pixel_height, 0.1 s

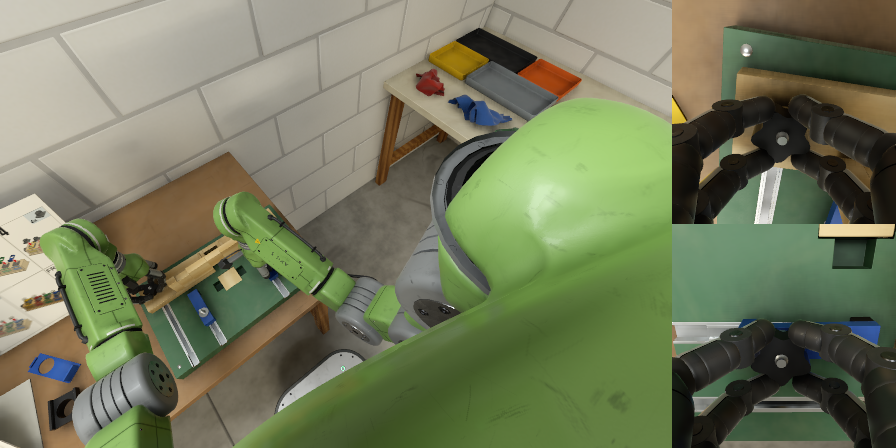R -188 738 302, 0 100 0, -65 0 76, 7, tips 20 -13 146, 18 11 145, -18 13 146, -18 -10 145. L -477 738 237, 0 100 -1, 68 0 73, 7, tips 20 10 145, 18 -13 146, -18 -13 145, -18 13 146. Base. Camera 818, 0 87 50, 100 0 0

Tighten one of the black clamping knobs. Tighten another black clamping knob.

R265263081500504500493t500501500i500499500m500499500r500501500 L149286081501501500493t500500500i500501500m500501500r500498500 B500500500
